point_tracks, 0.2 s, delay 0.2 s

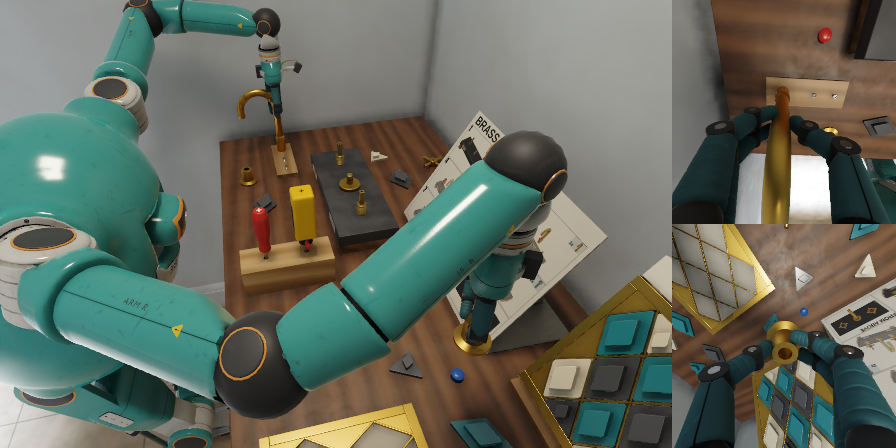R 180 126 553, 1 76 65, 31 -62 72, 20, tips 0 -20 145, 12 14 146, -12 20 146. L -171 -326 1222, 2 76 65, 22 63 -74, 10, tips 0 13 145, 12 -14 146, -12 -15 146. Base. Camera 692, -2 -76 -65
0: (494.7, 254.7, 0.474)
1: (472.2, 332.7, 0.538)
2: (474.5, 308.5, 0.567)
3: (0.000, -0.020, 0.145)
4: (0.012, 0.014, 0.146)
5: (-0.012, 0.020, 0.146)
10: (270.6, 68.0, 1.144)
11: (276.1, 111.9, 1.211)
12: (274.9, 107.3, 1.234)
13: (0.000, 0.013, 0.145)
14: (0.012, -0.014, 0.146)
15: (-0.012, -0.015, 0.146)
base: (0.000, 0.000, 0.000)

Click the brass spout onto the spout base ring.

0: (494.6, 254.5, 0.474)
1: (472.6, 327.8, 0.543)
2: (474.0, 312.6, 0.561)
3: (0.000, 0.005, 0.133)
4: (0.012, -0.001, 0.140)
5: (-0.012, -0.004, 0.135)
10: (269.6, 61.3, 1.134)
11: (275.1, 105.2, 1.205)
12: (274.3, 102.2, 1.220)
13: (0.000, -0.010, 0.133)
14: (0.012, 0.003, 0.138)
15: (-0.012, 0.003, 0.139)
